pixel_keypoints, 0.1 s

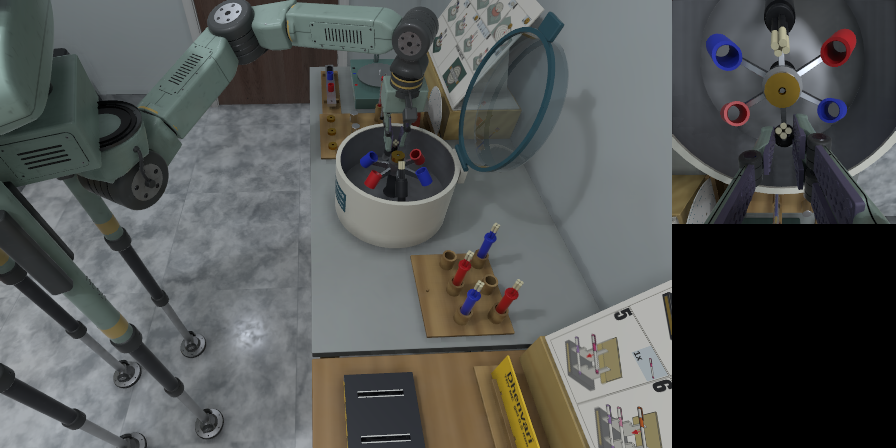R 134 -193 890, -2 57 82, -100 3 -5, 17. Base. Camera 732, 1 -64 -77

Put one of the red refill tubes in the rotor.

R567299482566367484551367484 B500500500
